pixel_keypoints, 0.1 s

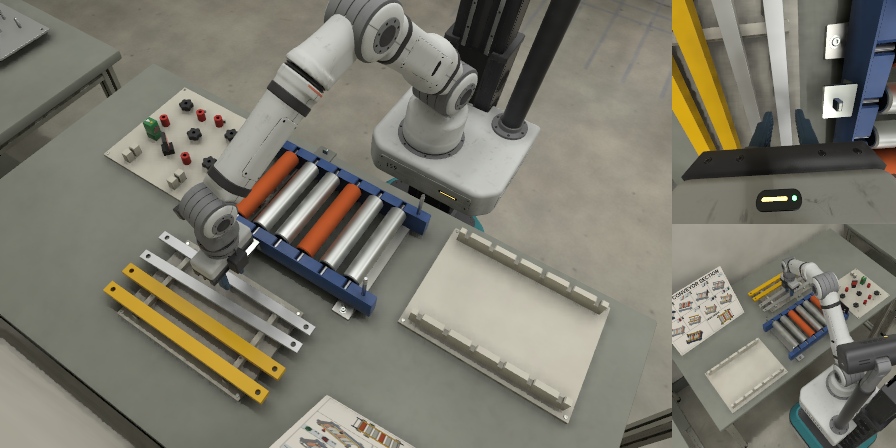R -202 100 950, -2 54 84, 54 -70 47, 32. Base. Camera 1722, 2 -54 -84

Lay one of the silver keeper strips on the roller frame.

R385533513388594511405566511 B500500500
